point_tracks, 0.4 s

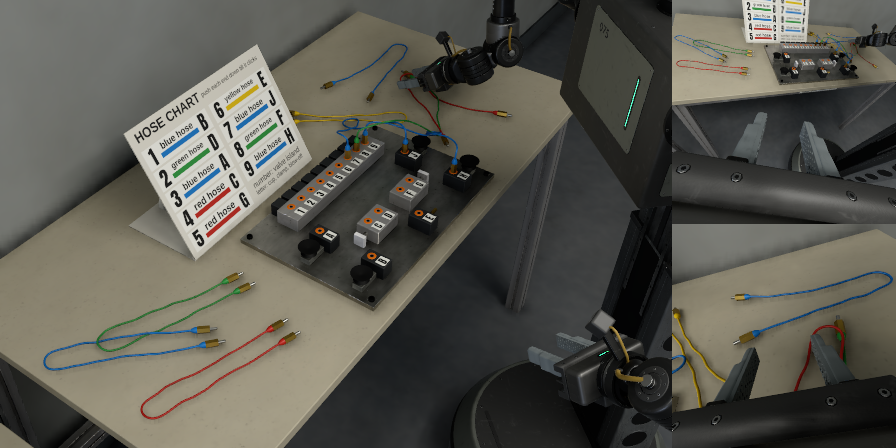R 192 -378 2183, -71 2 71, 59 -54 60, 62. L 298 173 1165, -44 -13 89, 86 -33 38, 40. Base. Camera 1232, 1 -74 -67
0: (445.5, 70.5, 2.098)
1: (400.2, 84.4, 2.158)
2: (417.0, 70.8, 2.208)
10: (613.5, 373.0, 1.058)
11: (566.3, 339.6, 1.176)
12: (532.9, 356.3, 1.153)
base: (0.000, 0.000, 0.000)

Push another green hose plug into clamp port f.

0: (453.6, 59.7, 2.120)
1: (412.8, 69.1, 2.198)
2: (427.3, 60.7, 2.230)
10: (613.7, 373.1, 1.058)
11: (566.4, 339.7, 1.176)
12: (533.0, 356.4, 1.153)
